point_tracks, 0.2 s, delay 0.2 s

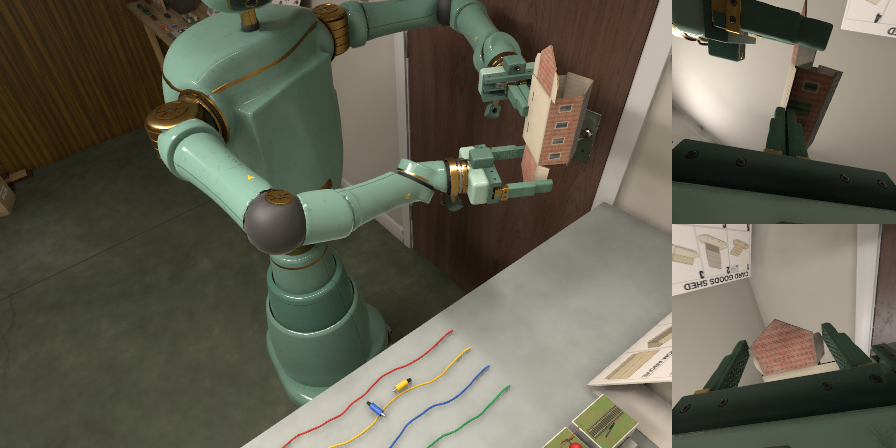R 348 -98 811, 99 -10 -8, -2 -69 72, 90. L 328 -199 794, 0 69 -73, 99 -10 -9, 1. Base. Camera 1737, -13 -72 -68
0: (464.1, 174.5, 0.820)
1: (544.1, 186.9, 0.771)
2: (523.6, 148.8, 0.851)
10: (507.3, 75.0, 0.881)
11: (532.3, 106.1, 0.793)
12: (519.8, 107.6, 0.795)
base: (0.000, 0.000, 0.000)

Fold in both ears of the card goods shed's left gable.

0: (466.1, 177.5, 0.825)
1: (543.8, 186.2, 0.783)
2: (527.0, 154.8, 0.848)
10: (507.2, 75.0, 0.881)
11: (532.0, 106.1, 0.793)
12: (520.0, 107.5, 0.794)
